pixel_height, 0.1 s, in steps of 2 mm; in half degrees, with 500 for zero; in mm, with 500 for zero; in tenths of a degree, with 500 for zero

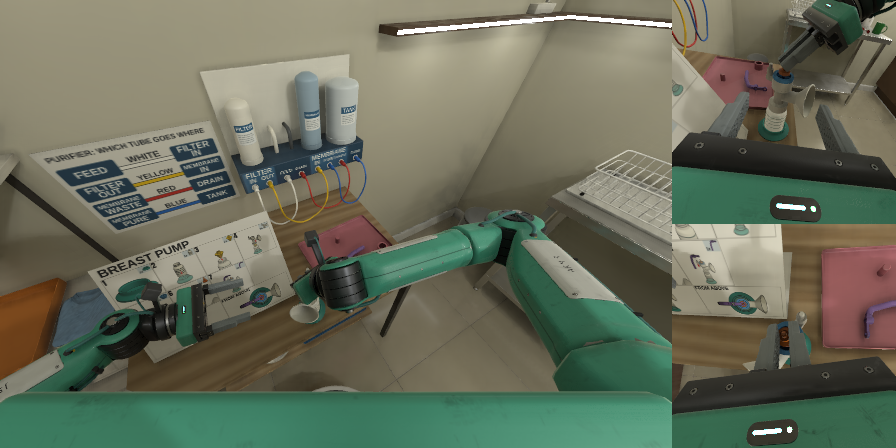R -77 510 290, -43 76 49, 75 0 66, 12. L -219 497 225, 88 20 42, 43 0 -90, 80. Base. Camera 1497, 0 73 68, 100 0 0

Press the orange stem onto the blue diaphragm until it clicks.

R305277491500500500489 L240298500 B500500500
